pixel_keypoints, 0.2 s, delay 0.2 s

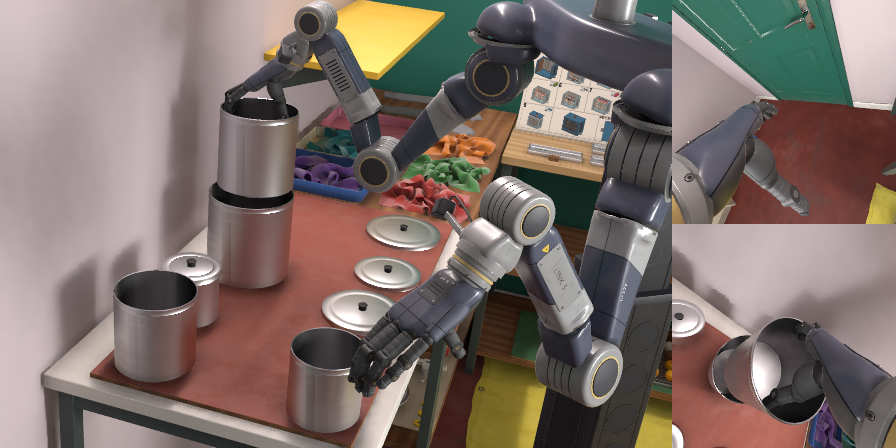R -141 -201 1760, 4 89 45, -96 -10 28, 96, tips 19 -3 124, 21 130 107, 4 129 110, -12 130 105, -31 125 84. L 89 180 1083, -9 90 42, 86 -14 49, 96, tips 15 29 113, 21 -123 113, 4 -123 114, -13 -124 111, -29 -119 91. Base. Camera 910, 9 -90 -42

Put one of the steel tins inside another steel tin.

R421266489453356490398351489t509446456i500500500m495525478r496516485l500500500 L584589500t499500500i500500500m500500500r500500500l500499499 B500500500
